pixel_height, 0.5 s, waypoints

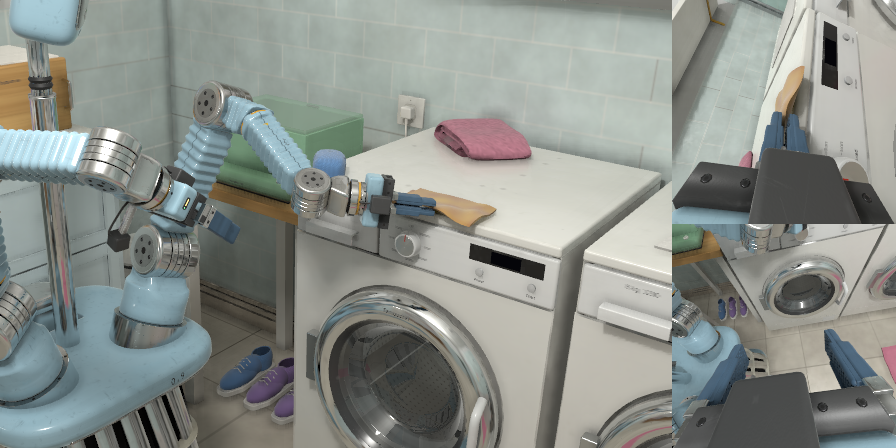R -189 468 1168, 47 64 61, 80 0 -60, 94. L 188 527 1434, 99 11 5, -10 98 -15, 7. Camera 545, 1 37 93, 100 -3 0

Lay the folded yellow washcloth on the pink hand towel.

R205224077 L435174075444500539498
